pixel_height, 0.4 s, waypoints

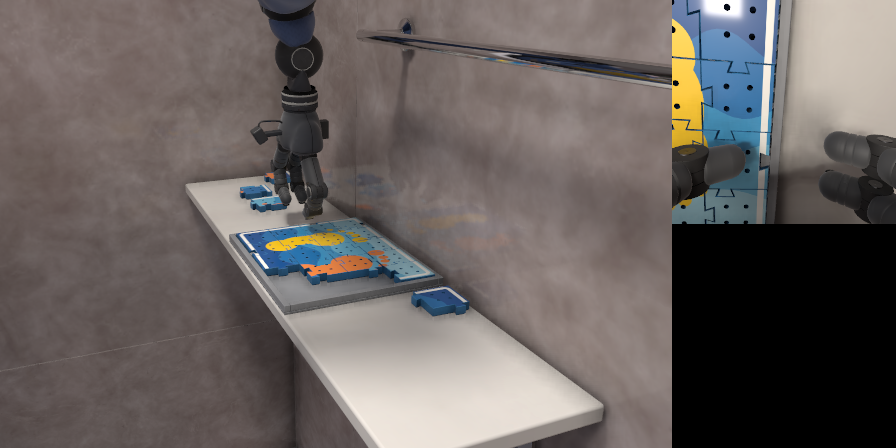R -61 358 1117, -1 100 9, -40 -8 91, 53, tips 0 -38 162, 15 37 163, -15 36 164. Base. Camera 403, 0 33 94, 100 0 0

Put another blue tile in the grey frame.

R266189036489494516501t500500500i500500500m500500500 B500500500
